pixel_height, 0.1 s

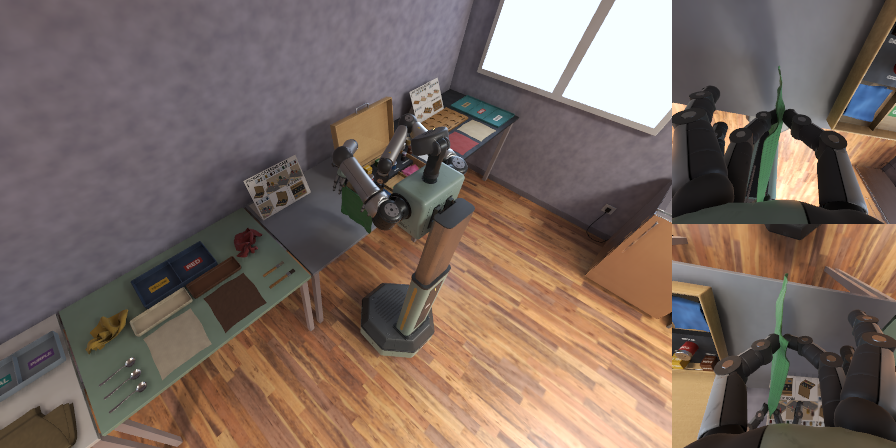R 201 1325 1286, -14 99 10, -55 0 -83, 0, tips 0 -12 143, 23 77 145, 0 4 144, -23 77 145. L 43 1322 1460, 0 100 0, 64 0 77, 0, tips 0 7 144, 23 -77 145, 0 -6 149, -23 -78 145. Base. Camera 1618, -1 76 65, 100 1 0

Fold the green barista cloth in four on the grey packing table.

R371204284500503500500t500517491i500500501m500476485r500501500 L344185283501503500500t500479489i500500500m500536476r500500500 B500500500
